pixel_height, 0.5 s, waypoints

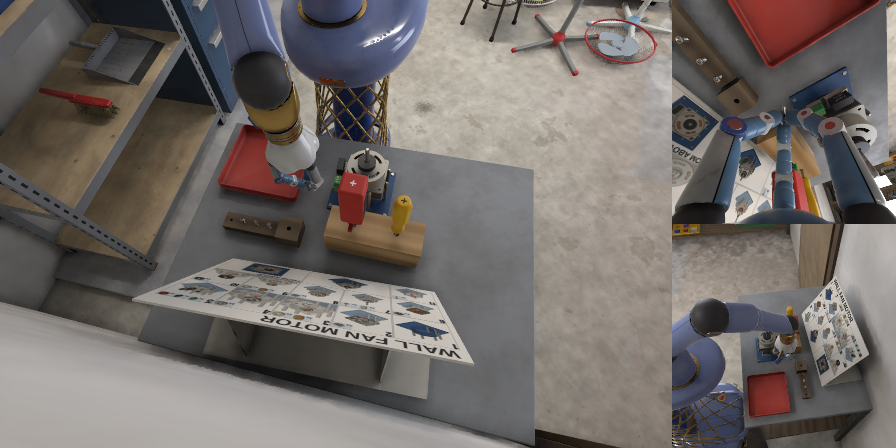R -86 568 368, 10 99 3, 95 -10 29, 5, tips 0 -11 146, 9 5 146, -9 5 147. Base. Camera 688, -4 90 43, 100 5 0

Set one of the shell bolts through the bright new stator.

R342172122499474495495t500503498i495498497m504497498 B501500500
